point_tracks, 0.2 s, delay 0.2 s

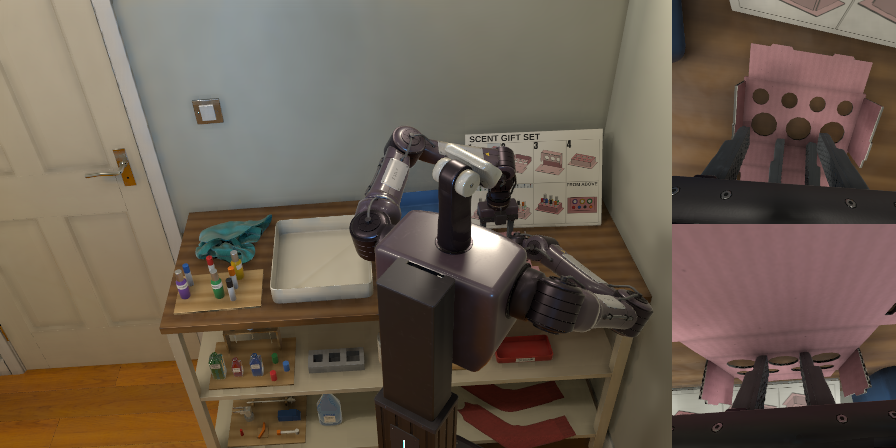R 510 93 2075, 7 11 99, -100 7 6, 31. L 486 35 2074, 10 77 63, 99 -11 -2, 67. Base. Camera 1440, -9 -77 -63
0: (510.6, 250.8, 1.956)
1: (511.5, 253.1, 2.074)
2: (494.7, 254.2, 2.077)
10: (497.1, 203.2, 1.999)
11: (509.5, 233.0, 2.073)
12: (480.8, 236.1, 2.075)
base: (0.000, 0.000, 0.000)

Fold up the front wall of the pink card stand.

0: (509.9, 253.1, 1.961)
1: (510.9, 256.1, 2.079)
2: (493.9, 257.3, 2.081)
10: (498.5, 198.5, 2.006)
11: (509.3, 224.3, 2.095)
12: (483.6, 235.6, 2.066)
base: (0.000, 0.000, -0.001)
